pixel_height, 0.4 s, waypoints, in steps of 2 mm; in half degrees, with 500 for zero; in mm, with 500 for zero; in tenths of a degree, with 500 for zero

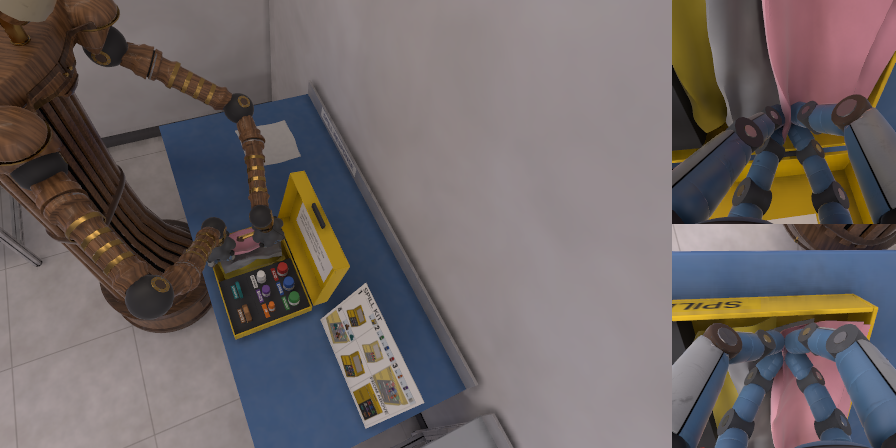R -297 1514 687, -7 99 10, 37 -6 93, 7, tips 0 -13 177, 14 1 177, 2 14 177, -12 -1 176. L -93 1511 771, 11 98 18, -92 3 38, 8, tips 0 19 178, 9 2 183, 0 -9 183, -13 5 181. Base. Camera 2392, 10 86 49, 99 -11 0

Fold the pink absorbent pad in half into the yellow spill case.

R221261438499500500493t500502499i495499498m498495497r504501498 L274245440499500499492t500494497i484498491m499516492r513495493 B500500500
